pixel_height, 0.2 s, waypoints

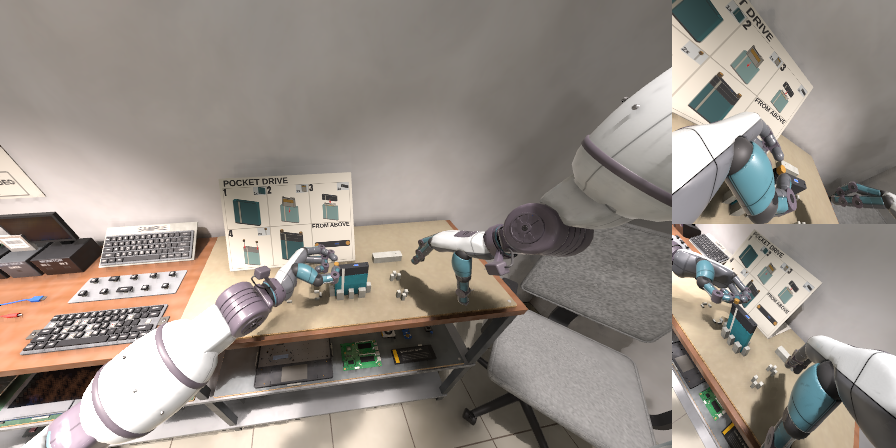R 258 446 368, 0 100 0, -48 0 88, 119, tips 21 -14 152, 30 130 154, 6 130 154. L 7 451 411, 97 18 15, 17 -11 -98, 12, tips 24 -36 133, 26 -81 135, 9 -55 92. Camera 588, 0 61 79, 100 0 0

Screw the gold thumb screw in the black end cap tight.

R438275142500499500500t500500500i500500500m500500500 L337264135495490535499t500500501m500500500
